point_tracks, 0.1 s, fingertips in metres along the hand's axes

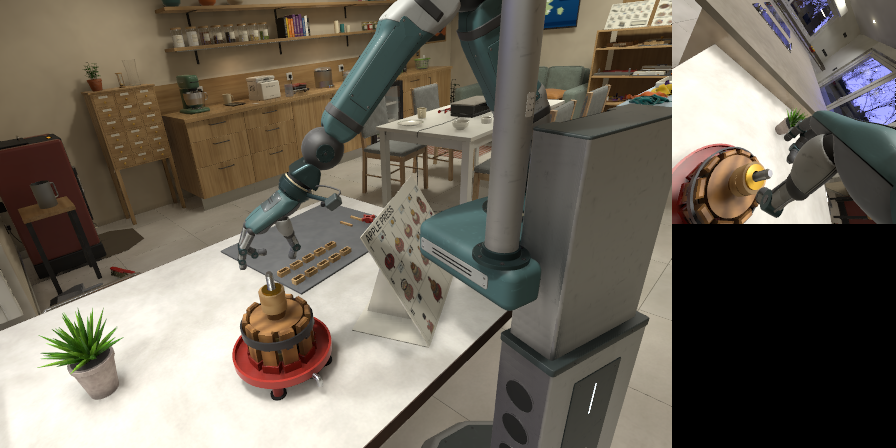R -130 67 775, -3 84 54, -94 17 -31, 60, tips 16 2 122, 17 98 124, 5 56 108. Base. Camera 656, -9 -90 -42
0: (263.8, 203.7, 0.711)
1: (288.3, 253.4, 0.788)
2: (247.4, 261.4, 0.763)
3 thumb: (0.016, 0.002, 0.122)
4 index: (0.017, 0.098, 0.124)
5 middle: (0.005, 0.056, 0.108)
base: (0.000, 0.000, 0.000)

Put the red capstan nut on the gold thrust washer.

0: (263.8, 203.9, 0.711)
1: (297.0, 251.8, 0.793)
2: (238.0, 263.2, 0.758)
3 thumb: (0.017, -0.011, 0.123)
4 index: (0.023, 0.103, 0.125)
5 middle: (0.007, 0.100, 0.125)
